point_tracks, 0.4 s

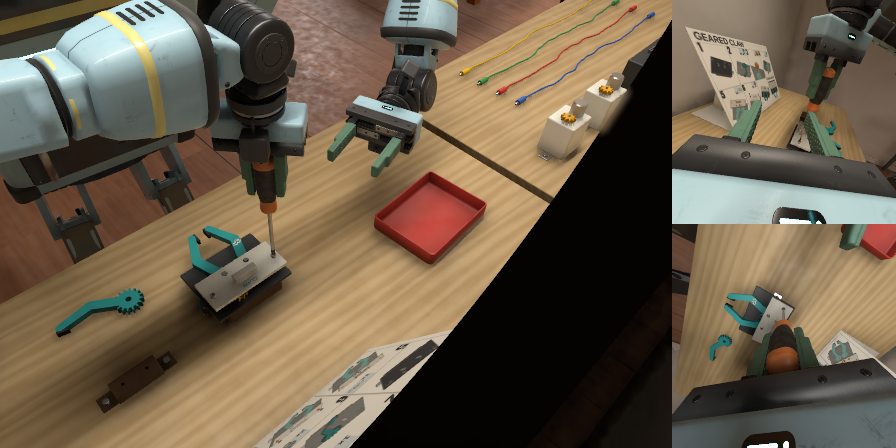R -94 -52 700, -2 68 73, 100 7 -4, 29. L 28 -94 754, -48 64 -60, -88 -36 32, 60. Base. Camera 688, 2 -68 -74
0: (257.4, 109.9, 0.612)
1: (247.7, 183.1, 0.701)
2: (283.4, 185.6, 0.699)
10: (388.6, 115.6, 0.826)
11: (330.2, 149.7, 0.766)
12: (379.4, 167.3, 0.741)
base: (0.000, 0.000, 0.000)

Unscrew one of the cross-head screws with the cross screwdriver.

0: (258.2, 109.9, 0.614)
1: (260.4, 187.6, 0.697)
2: (272.0, 180.7, 0.707)
10: (388.7, 115.6, 0.826)
11: (330.3, 149.7, 0.767)
12: (379.4, 167.3, 0.741)
